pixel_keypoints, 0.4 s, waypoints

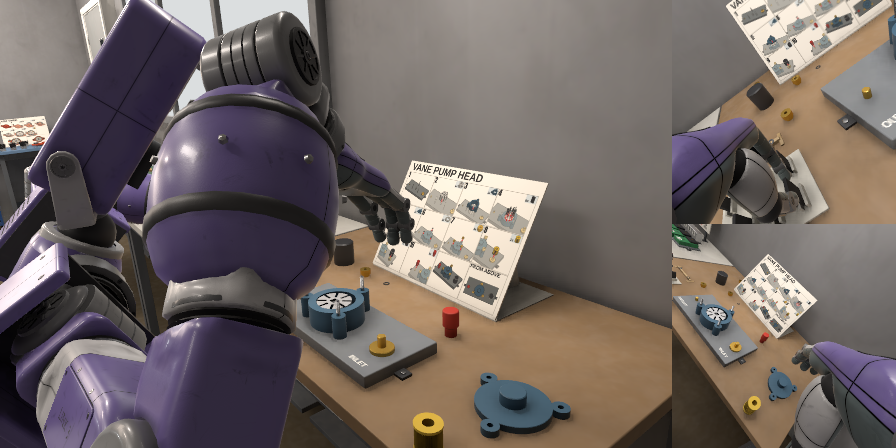R 10 43 511, 7 95 29, 59 -27 76, 96, tips 16 -32 111, 21 125 112, 4 125 113, -13 126 109. L -224 124 1224, 7 95 29, -83 22 -52, 5, tips 15 -32 124, 16 -61 125, 6 -44 69, -10 -41 61. Base. Camera 517, -7 -95 -30

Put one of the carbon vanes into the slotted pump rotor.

R501388500t500500500i500500499m500501500 L410482472412556475419552472t502487496i502513496m500500496r500499496
